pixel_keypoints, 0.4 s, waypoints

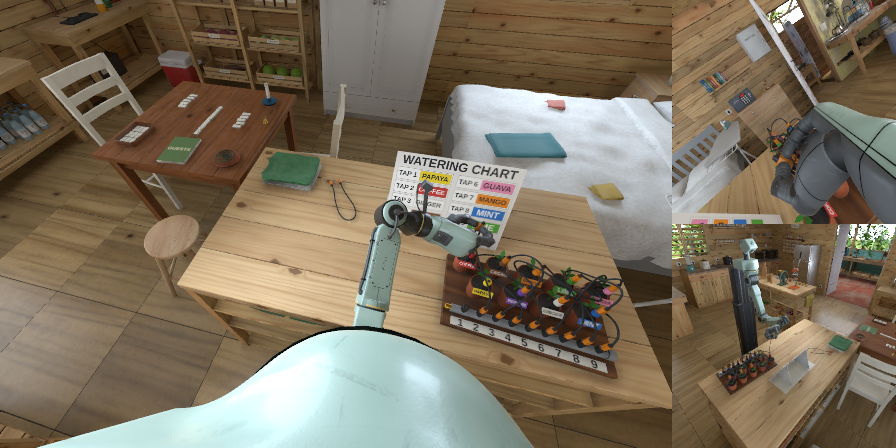R 393 9 732, 81 -17 56, 51 68 -53, 0, tips 23 42 129, 25 69 131, 8 54 76, -14 52 67. Base. Camera 1673, 0 -61 -79

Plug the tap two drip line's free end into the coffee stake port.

R618516497642500493646504499t501504498i500495497m500500500r500500500 B500500500
